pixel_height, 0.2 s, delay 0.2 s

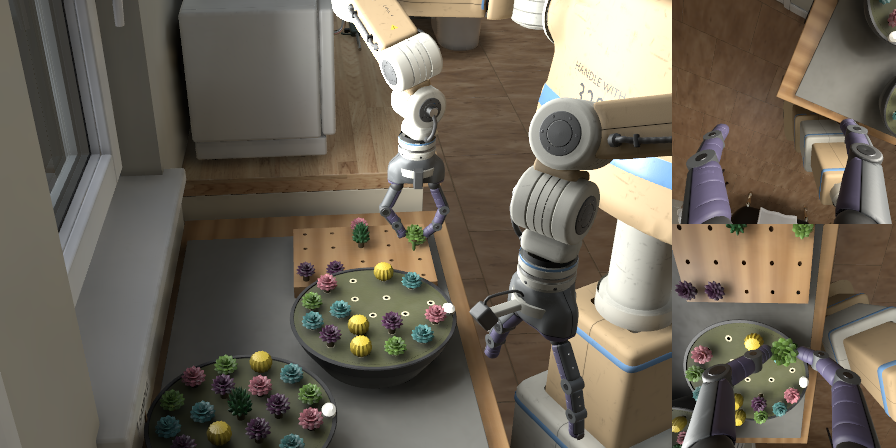R 117 803 1279, 0 100 1, 100 0 2, 26, tips 0 -21 145, 0 22 146. L 208 683 756, 0 100 0, -47 0 88, 126, tips 0 75 146, 0 -74 147. Base. Camera 982, -1 53 85, 100 2 0

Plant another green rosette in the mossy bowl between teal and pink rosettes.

R429256174499489499485t500524489i500466483 L532384299500500500500 B500500500
